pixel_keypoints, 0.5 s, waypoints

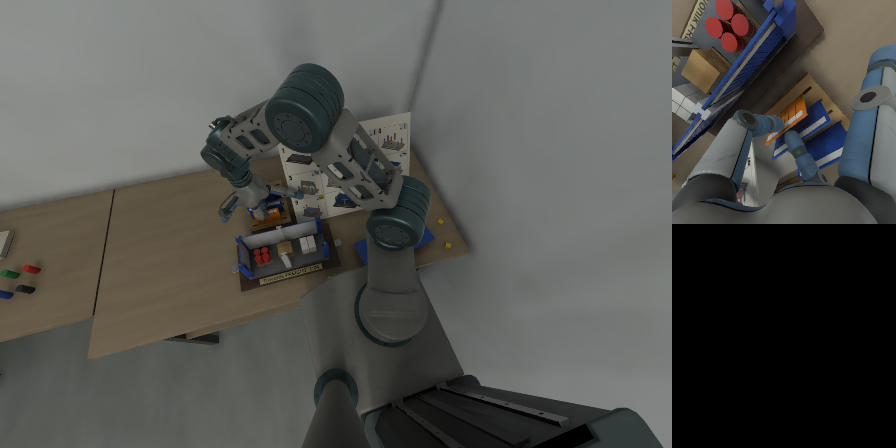R -230 -45 802, 11 46 88, -28 -84 47, 10, tips 0 -15 157, 124 0 138, 0 14 157, -124 0 138. Base. Head -17 62. Camera 786, 0 -47 -88

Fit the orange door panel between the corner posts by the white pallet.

R413447507428483510428475504t500505500i499500501m500496500r500500501 B500500500 E501500
